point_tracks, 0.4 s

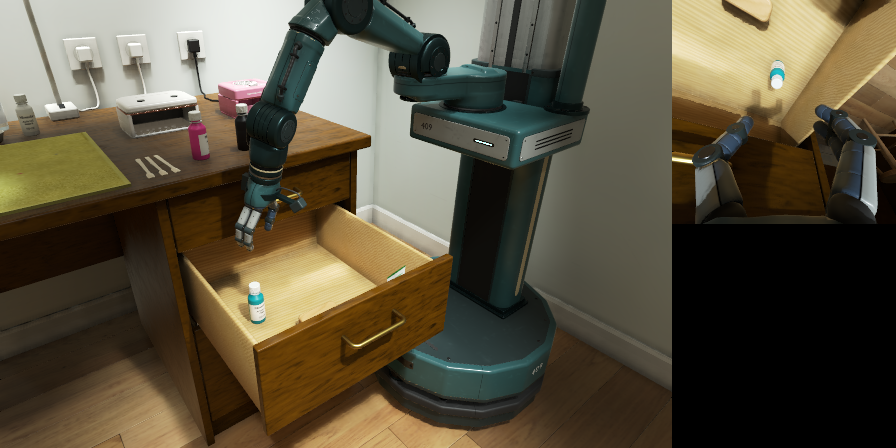R -153 19 874, -20 82 53, -42 42 -80, 62, tips 0 -39 122, 10 38 123, -10 38 123. Camera 1062, -1 -88 -47
0: (263.5, 179.2, 0.810)
1: (267.9, 224.0, 0.907)
2: (244.3, 242.4, 0.841)
3: (0.000, -0.039, 0.122)
4: (0.010, 0.038, 0.123)
5: (-0.010, 0.038, 0.123)

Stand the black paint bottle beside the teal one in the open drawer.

0: (264.3, 122.7, 0.767)
1: (271.0, 176.8, 0.863)
2: (246.8, 192.8, 0.796)
4: (0.010, 0.037, 0.123)
5: (-0.010, 0.037, 0.123)
